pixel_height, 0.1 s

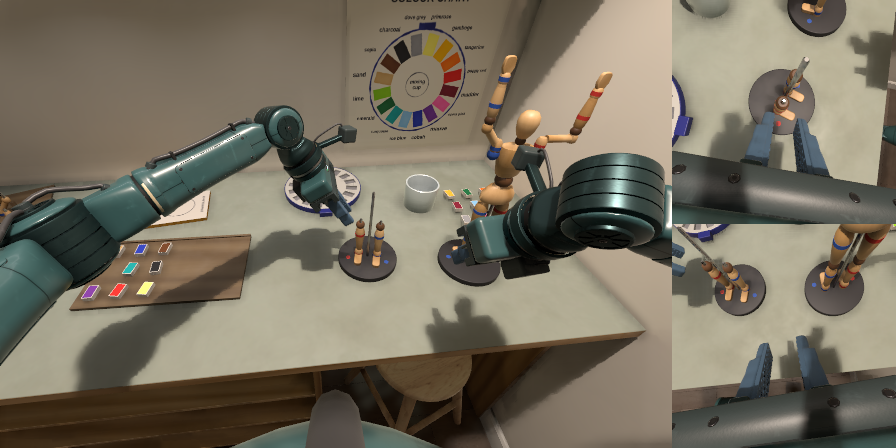R 198 322 300, -9 85 51, 98 0 18, 28. L 18 369 452, 51 86 6, 10 1 -99, 23. Base. Head 0 41. Camera 505, 0 66 75, 100 0 0

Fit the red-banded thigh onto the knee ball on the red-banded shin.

R470252183502501500500 L339214138500491498500 B500500500
